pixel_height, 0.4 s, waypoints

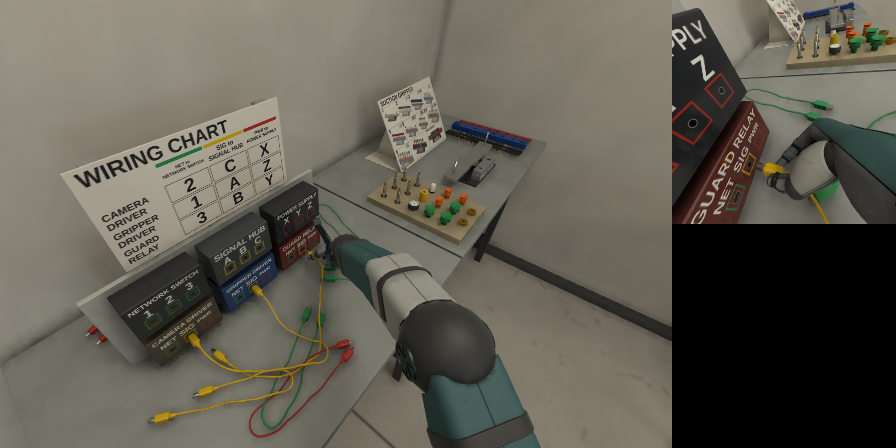R -59 658 611, -71 65 28, 62 40 67, 3, tips 16 33 124, 16 58 125, 7 45 63. Base. Head 46 41. Camera 710, 0 66 75, 100 0 0

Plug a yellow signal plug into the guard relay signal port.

R312254049501500500497t503528488i506472486m500501499 B500500500 E500500
